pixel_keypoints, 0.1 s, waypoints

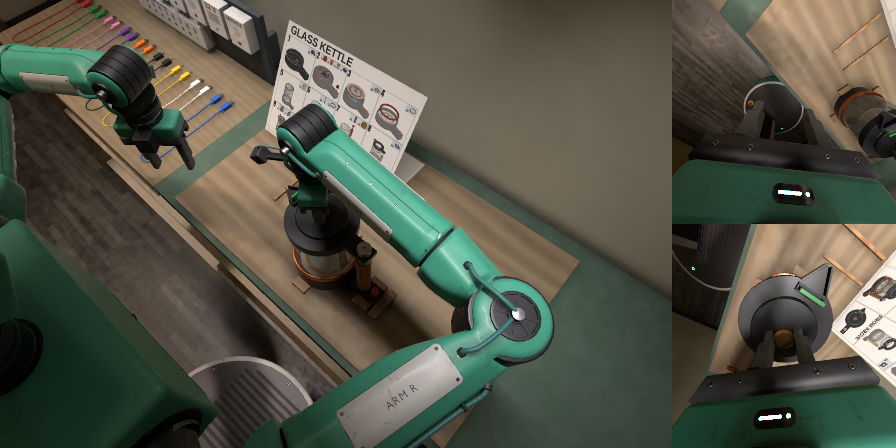R -30 -27 817, 6 51 86, 5 -86 51, 29. L -321 -122 843, 7 51 86, 99 4 -10, 59. Base. Camera 916, -6 -51 -86

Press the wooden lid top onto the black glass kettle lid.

R475421498481492501483465497 L310341498356407500318405499 B500500500
